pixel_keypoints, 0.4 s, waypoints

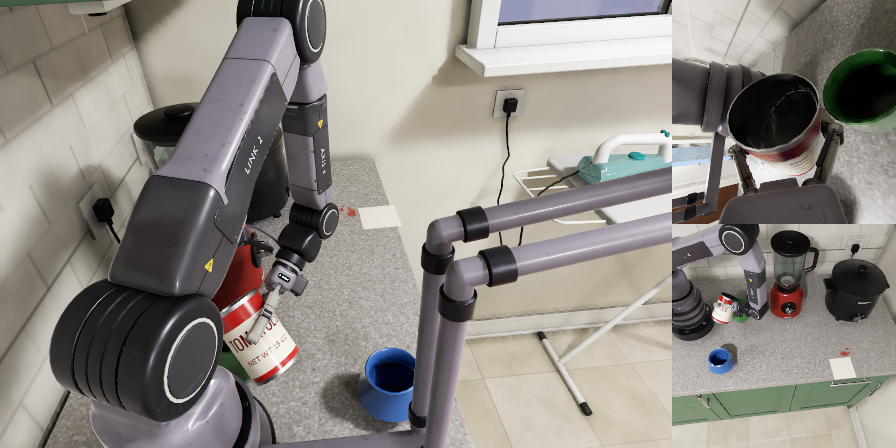R -121 155 600, -44 83 -33, -33 19 92, 71. Camera 610, -5 -82 -57

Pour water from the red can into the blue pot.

R453553500417665508408662493
